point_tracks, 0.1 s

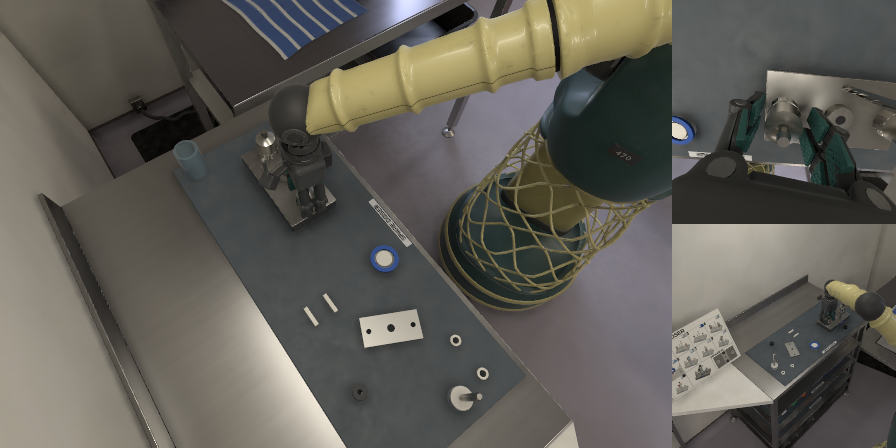R -58 -58 777, -1 43 90, -41 -83 39, 57. Camera 755, 2 -43 -90
0: (301.8, 158.5, 0.669)
1: (313.0, 209.2, 0.762)
2: (298.5, 178.3, 0.792)

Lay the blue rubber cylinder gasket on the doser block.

0: (301.8, 155.0, 0.659)
1: (313.3, 206.7, 0.753)
2: (298.3, 175.7, 0.782)
